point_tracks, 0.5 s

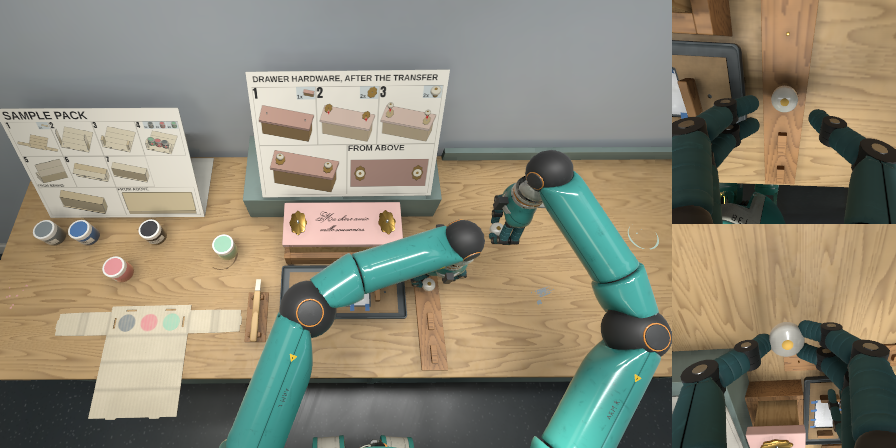R 363 8 873, 0 42 91, -1 91 -42, 21, tips 0 -19 144, 12 21 146, -12 18 145. L 226 128 903, 0 42 91, 100 0 0, 45, tips 0 32 146, 12 -31 147, -12 -31 147. Base. Camera 956, 0 -42 -91
0: (519.0, 201.8, 0.763)
1: (494.6, 218.4, 0.881)
2: (497.6, 234.9, 0.864)
3: (0.000, -0.019, 0.144)
4: (0.012, 0.021, 0.146)
5: (-0.012, 0.018, 0.145)
10: (445.5, 260.6, 0.794)
11: (446.0, 277.7, 0.903)
12: (418.0, 277.7, 0.903)
13: (0.000, 0.032, 0.146)
14: (0.012, -0.031, 0.147)
15: (-0.012, -0.031, 0.147)
base: (0.000, 0.000, 0.000)

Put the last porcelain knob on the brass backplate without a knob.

0: (518.6, 201.8, 0.764)
1: (494.9, 221.3, 0.878)
2: (496.8, 231.9, 0.868)
3: (0.000, 0.007, 0.132)
4: (0.012, -0.001, 0.137)
5: (-0.012, 0.000, 0.138)
10: (443.2, 263.4, 0.810)
11: (444.1, 279.8, 0.919)
12: (416.6, 279.8, 0.919)
